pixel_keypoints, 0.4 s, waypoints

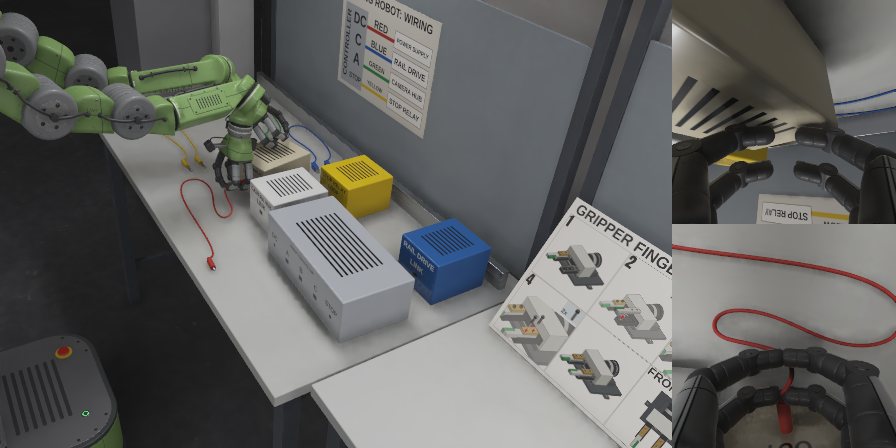R -273 -93 1645, -23 86 46, -61 -49 62, 0, tips 18 -5 130, 18 5 131, -18 6 129, -18 -11 129. L -141 -228 1724, 64 62 46, -2 -58 81, 16, tips 18 16 128, 18 -15 128, -18 -17 131, -18 17 131. Base. Camera 1726, 7 -82 -57

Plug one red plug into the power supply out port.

R401382501398451497391440504t500489500i500512499m500512502r500494502 L414336506445377508445388505t500501502i500499502m500500500r500500500 B500500500
